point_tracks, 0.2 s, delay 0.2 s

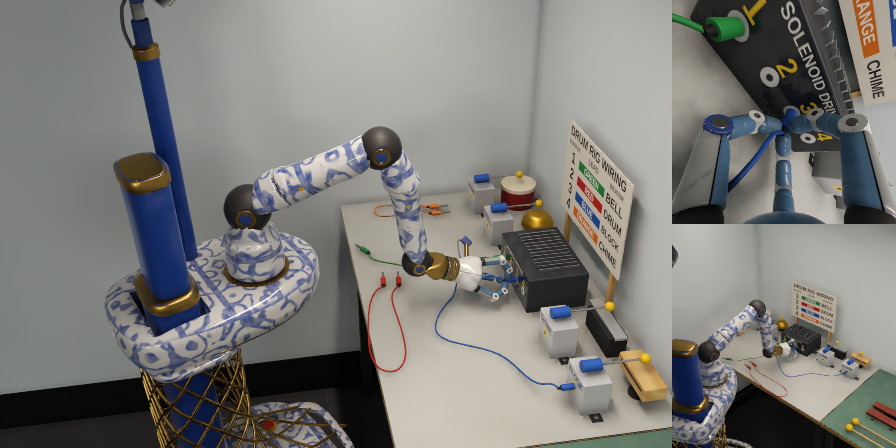R 434 145 1888, 94 21 25, 25 4 -97, 9, tips 0 -12 132, 14 8 132, -9 4 131. Base. Camera 1188, -6 -85 -53
0: (464.1, 271.1, 1.858)
1: (504.1, 279.9, 1.903)
2: (509.6, 281.2, 1.874)
3: (0.000, -0.012, 0.132)
4: (0.014, 0.008, 0.132)
5: (-0.009, 0.004, 0.131)
base: (0.000, 0.000, 0.000)

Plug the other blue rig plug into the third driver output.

0: (463.2, 271.4, 1.859)
1: (504.0, 280.5, 1.899)
2: (507.8, 281.4, 1.879)
3: (0.000, -0.013, 0.131)
4: (0.010, 0.006, 0.130)
5: (-0.010, 0.005, 0.130)
